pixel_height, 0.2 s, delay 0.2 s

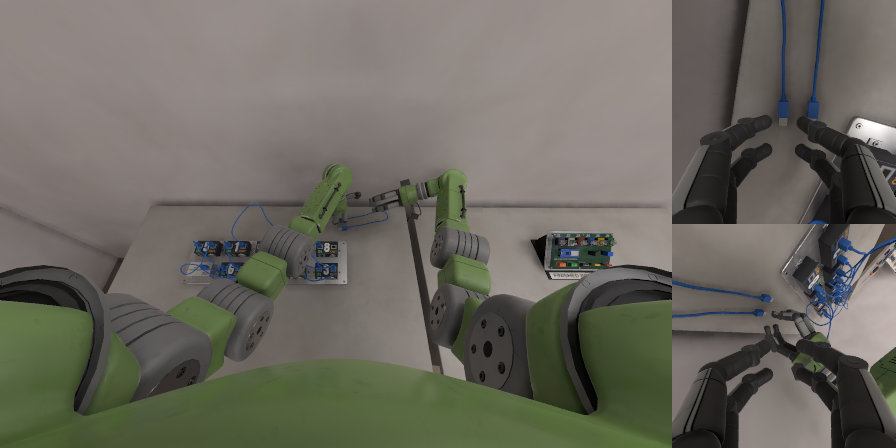R 147 683 475, -87 48 3, -39 -66 -64, 27, tips 19 -21 147, 18 21 147, -18 22 147, -18 -22 147. L 3 787 483, 0 100 5, 24 5 -97, 27, tips 18 21 147, 18 -21 147, -18 -21 147, -18 21 147. Base. Head 0 60. Camera 840, 0 87 49, 100 0 0

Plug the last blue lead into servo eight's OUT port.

R375202156500500500501t500500500i500500500m500500500r500500500 L336216045500500500499t500500500i500500500m500499500r500500500 B500500500 E499500
